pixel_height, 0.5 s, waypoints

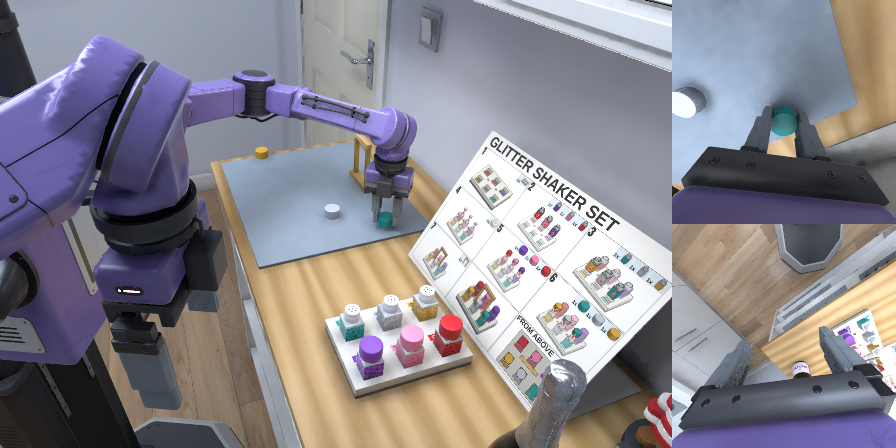R -130 331 280, 0 100 0, 9 0 100, 94. L 116 620 882, 0 100 0, 94 0 -33, 34. Base. Camera 654, 0 59 81, 100 -1 0

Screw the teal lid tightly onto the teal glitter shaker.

R182342323 L376223097500385501490 B500500500
